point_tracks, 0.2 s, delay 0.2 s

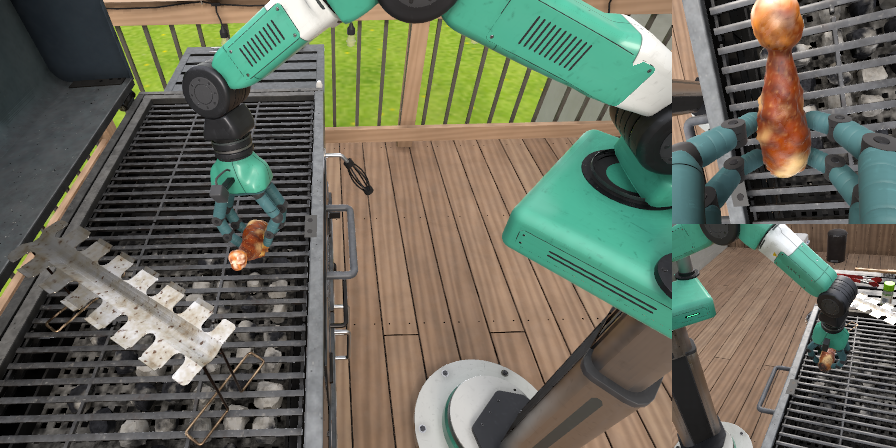R -139 17 704, 11 84 53, -98 1 18, 34, tips 18 -25 146, 18 25 146, -18 25 146, -18 -25 146. Camera 686, -1 -69 -73
0: (238.8, 170.2, 0.640)
1: (270.1, 232.8, 0.699)
2: (240.6, 233.1, 0.709)
3: (0.018, -0.025, 0.146)
4: (0.018, 0.025, 0.146)
5: (-0.018, 0.025, 0.146)
6: (-0.018, -0.025, 0.146)

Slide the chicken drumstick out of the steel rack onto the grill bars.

0: (228.2, 170.5, 0.647)
1: (267.3, 217.9, 0.729)
2: (247.2, 220.9, 0.738)
3: (0.018, -0.018, 0.144)
4: (0.018, 0.014, 0.143)
5: (-0.018, 0.014, 0.143)
6: (-0.018, -0.014, 0.143)
